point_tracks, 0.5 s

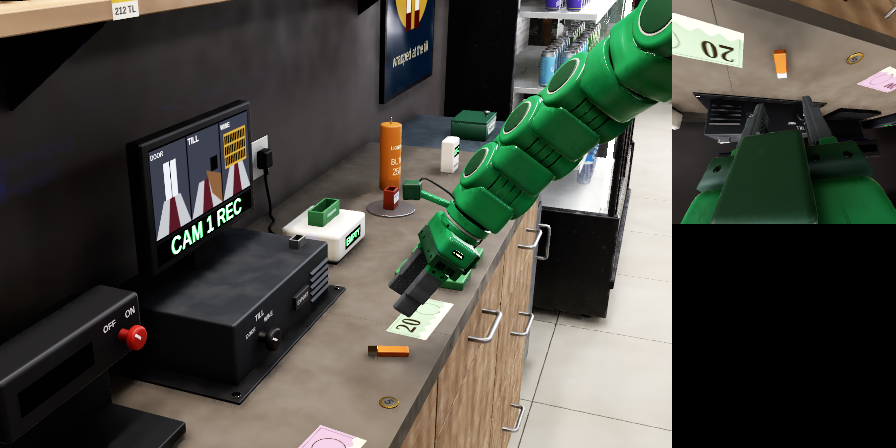R 96 102 1109, -59 75 31, 5 41 -91, 50. Camera 1487, 0 -93 -36
0: (455.9, 231.7, 1.072)
1: (399.3, 282.2, 1.141)
2: (405.7, 306.7, 1.077)

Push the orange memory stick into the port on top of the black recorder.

0: (457.7, 256.7, 1.088)
1: (402.0, 304.7, 1.158)
2: (404.1, 327.6, 1.092)
